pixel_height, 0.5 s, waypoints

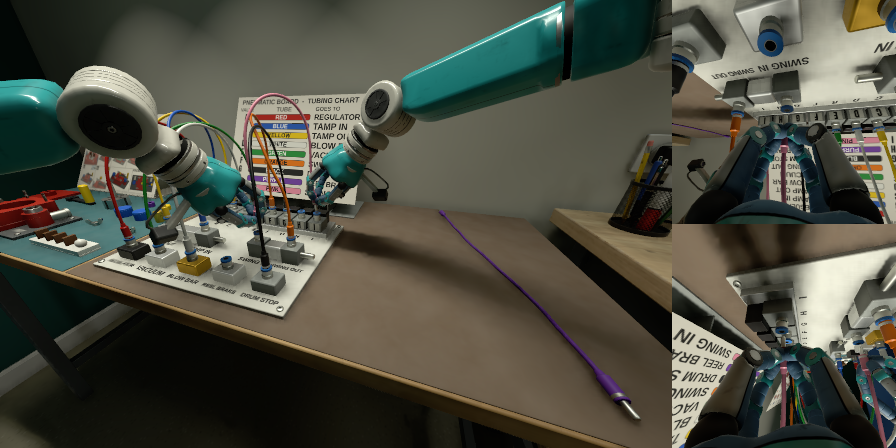R -36 153 460, -56 77 30, -81 -45 -36, 5, tips 0 -5 122, 7 0 122, 0 13 122, -14 0 122. L -150 159 367, 33 77 55, -88 46 -11, 5, tips 0 6 122, 3 0 122, 0 -13 121, -14 0 121. Base. Head 0 25. Camera 251, 0 43 91, 100 0 0

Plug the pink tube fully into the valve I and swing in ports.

R318197096500500500496t500505498i491500495m500493497r508500496 L250217091500500500495t500486491i479500485m500517489r518500490 B500500500
